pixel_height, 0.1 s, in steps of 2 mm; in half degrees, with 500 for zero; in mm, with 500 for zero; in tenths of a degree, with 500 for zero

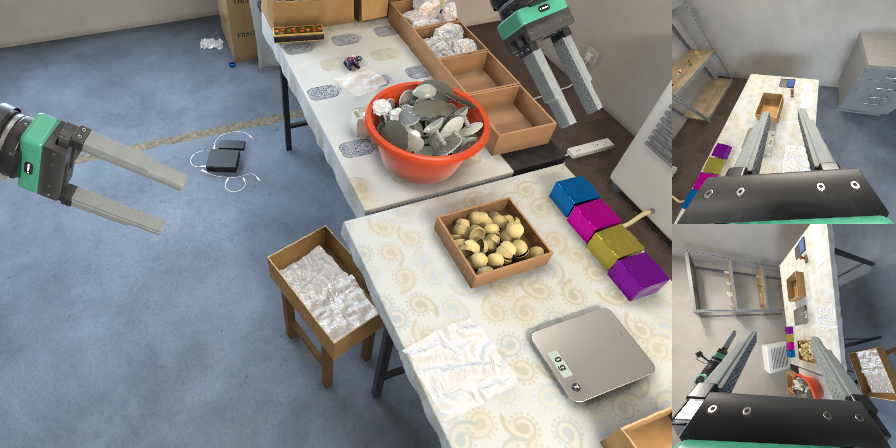R -180 406 358, 88 47 -8, -47 88 4, 80. L 307 377 495, 47 57 -68, -82 0 -57, 40. Base. Camera 1768, 2 77 63, 100 -2 0

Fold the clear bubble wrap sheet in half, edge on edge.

R162203680500500500500 L576110695500500500500 B500500500
